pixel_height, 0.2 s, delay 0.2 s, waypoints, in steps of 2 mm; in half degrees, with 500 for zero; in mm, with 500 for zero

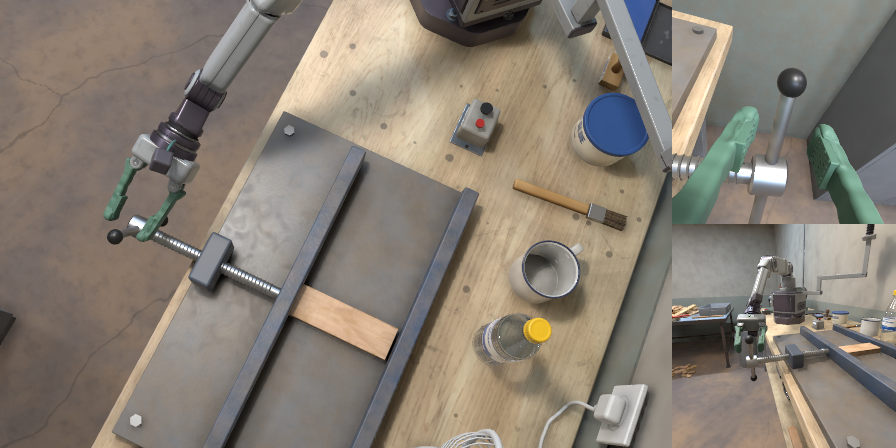R -239 956 257, -50 38 -78, -85 -4 53, 41. Camera 1949, 6 96 26, 100 -6 0

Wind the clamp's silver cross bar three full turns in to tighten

R147205479507499497500
